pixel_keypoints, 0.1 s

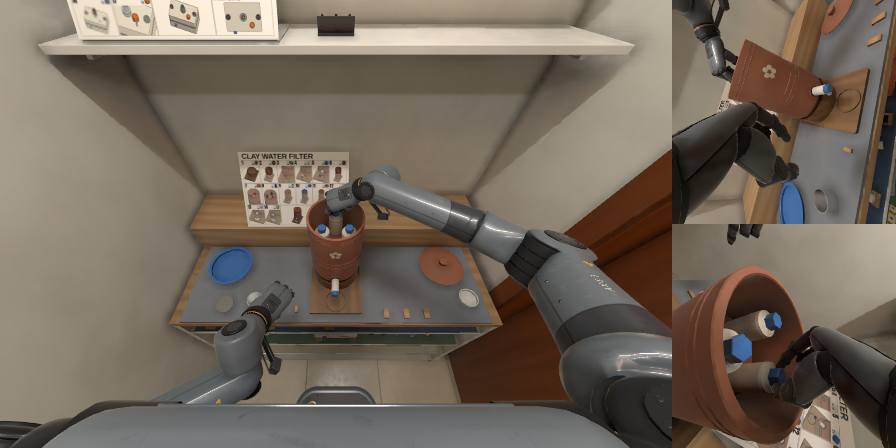R -2 -46 747, -13 19 97, -98 13 -16, 9, tips 16 28 123, 25 63 124, 6 44 66, -13 41 58. L -165 219 631, -30 31 90, -58 69 -43, 20, tips 17 -21 124, 26 -72 125, 6 -44 74, -13 -40 66. Base. Head 0 50. Camera 877, 0 -64 -77

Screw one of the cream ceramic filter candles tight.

R500463499502478499495478503t503518495i498482493m500500498r500500500 L445614501435625498447603503t500501500i500499500m500500500r500499499 B500500500 E501500
